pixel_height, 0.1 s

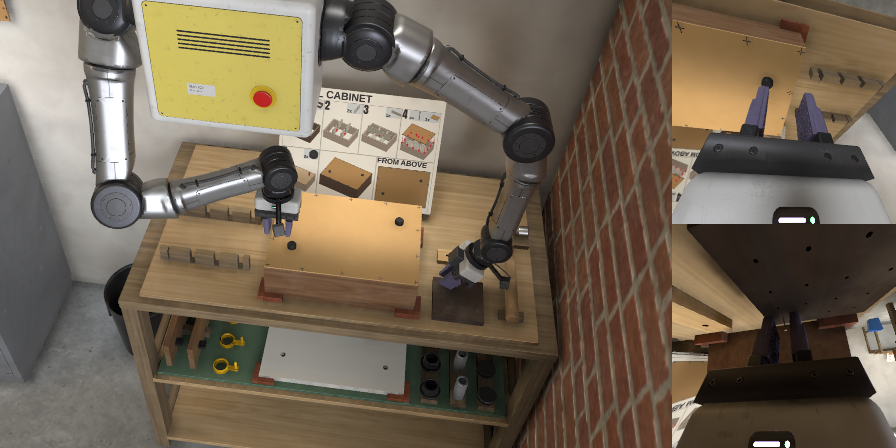R 349 1367 1122, -50 87 6, -12 0 -99, 17. L -65 1188 1110, 0 100 0, -99 0 12, 36. Base. Camera 1416, 4 73 69, 100 -5 0

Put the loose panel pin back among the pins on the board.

R448275060 L278225228 B500500500
